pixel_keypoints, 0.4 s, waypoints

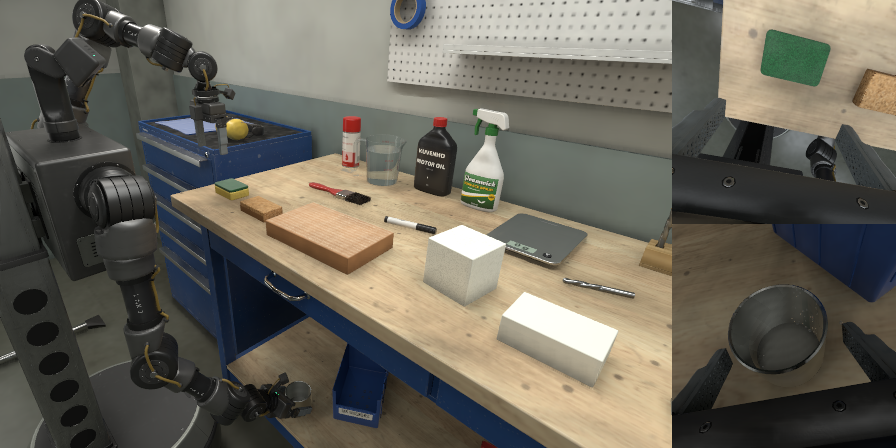R -131 556 1268, 51 31 80, 75 29 -59, 110. L -347 -219 1123, -1 90 43, 70 31 -64, 110. Camera 1343, 1 -90 -43

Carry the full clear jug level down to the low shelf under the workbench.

R411772358419749374454780381 L371316500
